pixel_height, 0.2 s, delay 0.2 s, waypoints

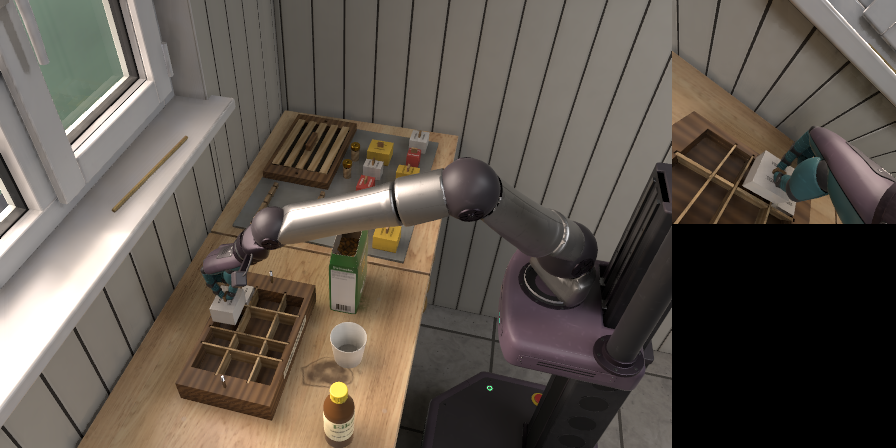R -233 922 760, -1 100 1, -96 -1 27, 0, tips 15 39 124, 16 55 125, 7 45 63, -10 43 56, -22 42 51. Base. Camera 1052, 0 69 72, 100 1 0

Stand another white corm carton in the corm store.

R225299111501502502500t502511496i502490496m500500500r500499500l500500500 B500500500
